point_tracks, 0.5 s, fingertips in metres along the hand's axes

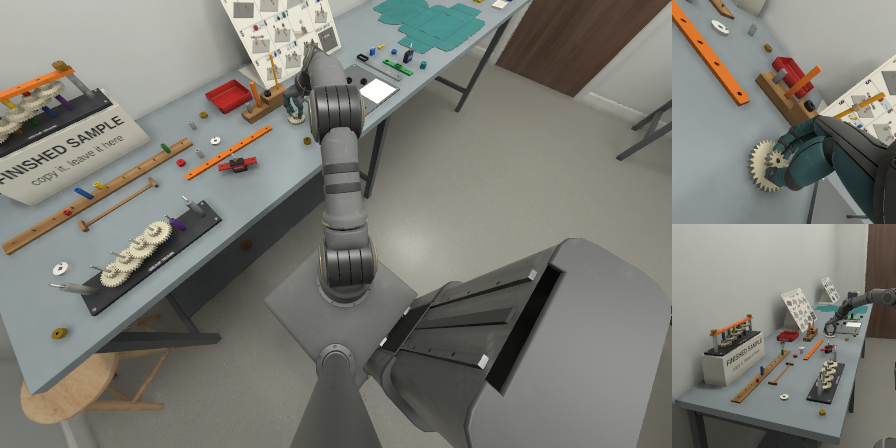R -140 -383 778, 0 44 90, -80 -54 27, 19, tips 13 22 104, 20 54 105, 5 54 105. Base. Camera 551, 0 -44 -90
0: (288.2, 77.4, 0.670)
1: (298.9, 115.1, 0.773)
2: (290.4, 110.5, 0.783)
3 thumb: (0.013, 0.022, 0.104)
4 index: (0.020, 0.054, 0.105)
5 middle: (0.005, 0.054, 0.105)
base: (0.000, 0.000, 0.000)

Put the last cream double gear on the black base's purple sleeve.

0: (268.9, 70.1, 0.597)
1: (281.6, 112.0, 0.701)
2: (276.3, 108.7, 0.708)
3 thumb: (0.014, 0.033, 0.101)
4 index: (0.019, 0.046, 0.103)
5 middle: (0.005, 0.049, 0.103)
